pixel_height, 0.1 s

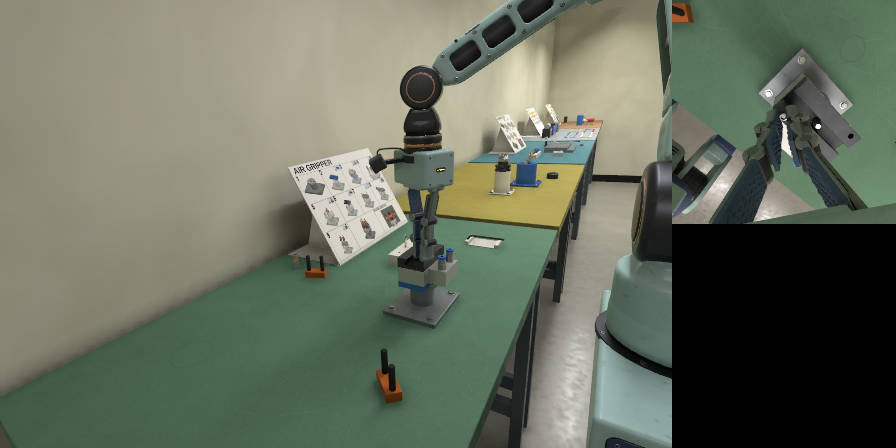R 142 256 628, 0 100 -1, -41 0 91, 8. Base. Camera 400, -2 30 95, 100 8 0

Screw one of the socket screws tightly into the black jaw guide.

R422248144500555499492 B500500500
